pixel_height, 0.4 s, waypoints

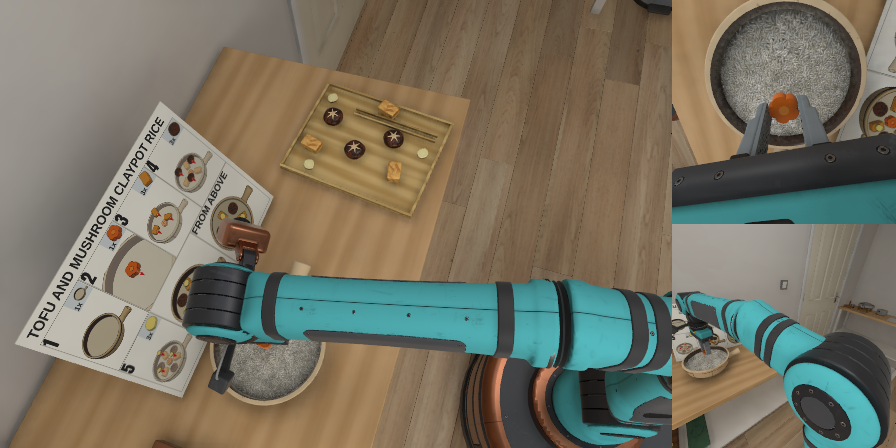R -181 785 148, 0 100 1, -100 0 5, 31. Camera 898, -7 91 40, 100 8 0

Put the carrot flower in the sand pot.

R266340079500497501498
